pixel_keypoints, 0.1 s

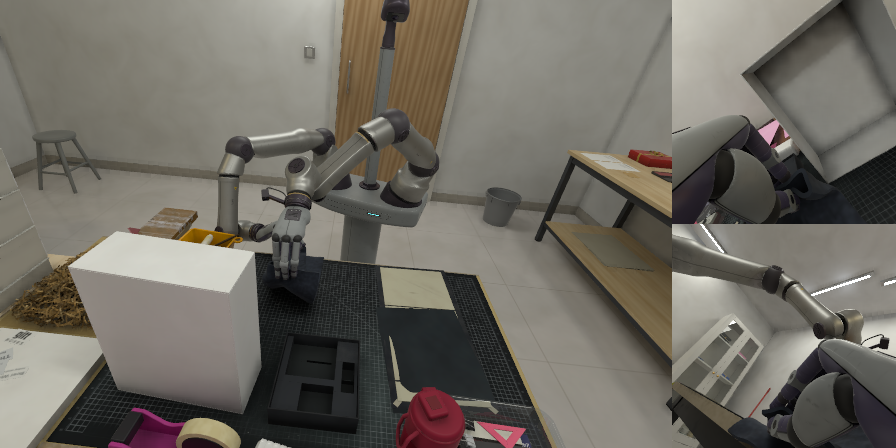R -119 69 1114, 77 60 -20, 35 -67 -65, 2, tips 17 39 138, 23 58 139, 5 57 139, -13 61 134. L -124 108 772, -10 98 17, 2 -17 99, 0, tips 16 -39 137, 23 -54 138, 6 -55 138, -12 -52 134. Camera 654, 7 -86 -50

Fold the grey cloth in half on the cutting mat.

R436497500462531497464528502t500508499i499494499m500494499r500495500 L449492500t506461482i498523489m500512493r500500500
